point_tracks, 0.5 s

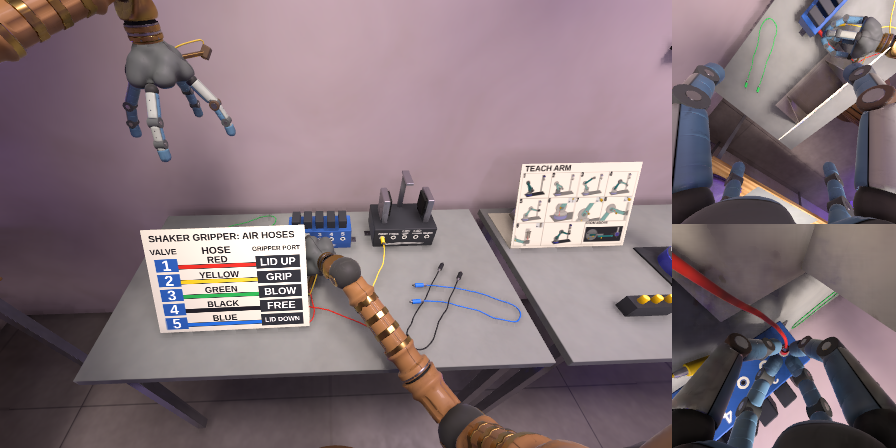R -122 76 961, -52 -18 84, -29 -89 -36, 15, tips 0 -18 178, 18 6 178, 0 16 177, -15 -1 177. L -361 -222 666, 0 72 69, 100 -2 3, 195, tips 0 110 179, 110 0 179, 0 -110 179, -110 0 179. Base. Camera 781, 0 -72 -70
0: (315.2, 254.9, 0.860)
1: (300.8, 249.7, 0.967)
2: (297.4, 241.0, 0.955)
3: (0.000, -0.018, 0.178)
4: (0.018, 0.006, 0.178)
5: (0.000, 0.016, 0.177)
6: (-0.015, -0.001, 0.177)
10: (160.3, 73.8, 0.583)
11: (228.1, 128.3, 0.669)
12: (135.7, 129.7, 0.663)
13: (0.000, 0.110, 0.179)
14: (0.110, 0.000, 0.179)
15: (0.000, -0.110, 0.179)
16: (-0.110, 0.000, 0.179)
base: (0.000, 0.000, 0.000)

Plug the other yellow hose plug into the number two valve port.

0: (315.7, 254.6, 0.857)
1: (301.7, 250.8, 0.966)
2: (297.2, 239.2, 0.949)
3: (0.000, -0.023, 0.179)
4: (0.023, 0.000, 0.179)
5: (0.000, 0.023, 0.179)
6: (-0.023, 0.000, 0.179)
10: (160.6, 73.8, 0.583)
11: (228.3, 128.3, 0.669)
12: (135.8, 129.7, 0.663)
